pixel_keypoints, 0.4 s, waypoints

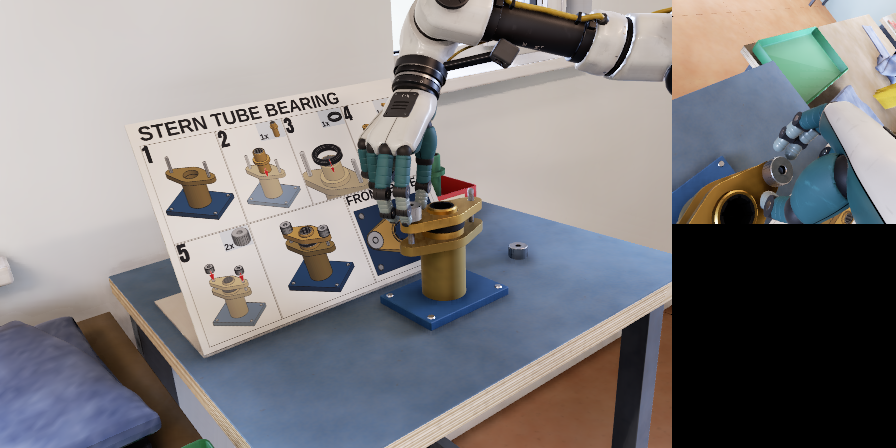R 90 -21 726, 8 94 34, -55 33 -76, 40, tips 15 19 124, 24 75 125, 7 74 125, -10 40 66, -22 39 59. Base. Camera 383, -9 -93 -34

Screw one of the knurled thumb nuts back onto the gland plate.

R567324500571460509572485490t500500500i500501500m500500500r500500500l500500500 B500500500
